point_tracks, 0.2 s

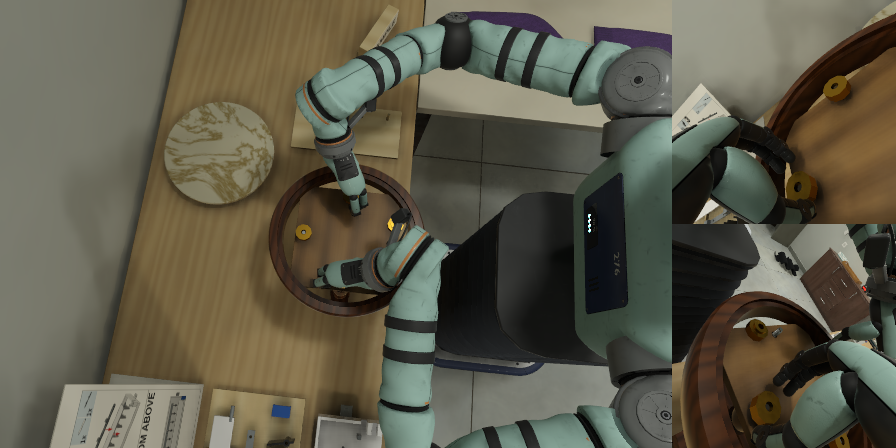R 27 -57 881, -2 25 97, 34 91 -23, 39, tips 12 14 104, 20 65 105, 5 66 105. L 10 93 843, -2 25 97, 99 -13 5, 36, tips 13 -15 104, 20 -64 105, 5 -64 105. Base. Camera 1841, 2 -25 -97
0: (353.3, 167.2, 0.765)
1: (344.1, 176.8, 0.888)
2: (355.5, 206.3, 0.874)
3: (0.012, 0.014, 0.104)
4: (0.020, 0.065, 0.105)
5: (0.005, 0.066, 0.105)
10: (343.5, 265.0, 0.726)
11: (357.0, 274.8, 0.844)
12: (324.8, 279.1, 0.841)
13: (0.013, -0.015, 0.104)
14: (0.020, -0.064, 0.105)
15: (0.005, -0.064, 0.105)
base: (0.000, 0.000, 0.000)

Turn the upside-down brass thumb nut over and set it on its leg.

0: (357.4, 156.2, 0.742)
1: (345.4, 172.1, 0.864)
2: (356.9, 201.8, 0.847)
3: (0.013, 0.013, 0.104)
4: (0.020, 0.066, 0.105)
10: (347.2, 259.7, 0.707)
11: (360.7, 271.2, 0.824)
12: (327.5, 273.5, 0.822)
15: (0.005, -0.063, 0.105)
